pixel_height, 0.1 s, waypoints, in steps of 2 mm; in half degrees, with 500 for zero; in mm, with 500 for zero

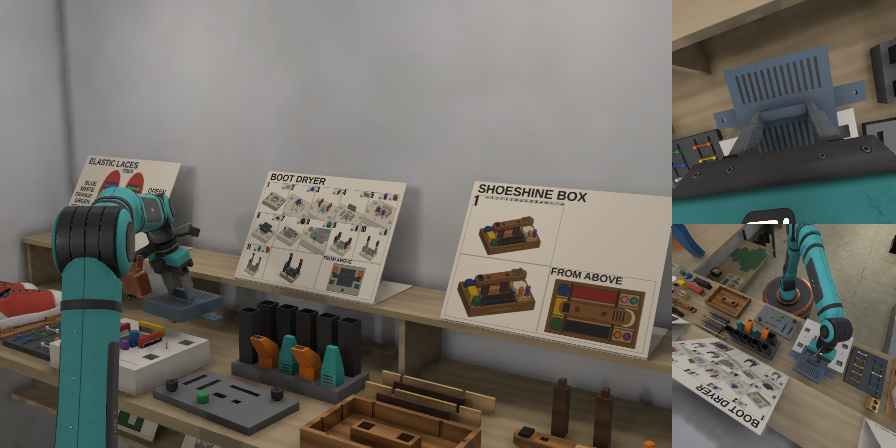R -390 528 1802, 20 95 26, 79 0 -61, 59. Camera 1461, 0 19 98, 100 0 0

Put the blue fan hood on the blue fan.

R161295467499504500490
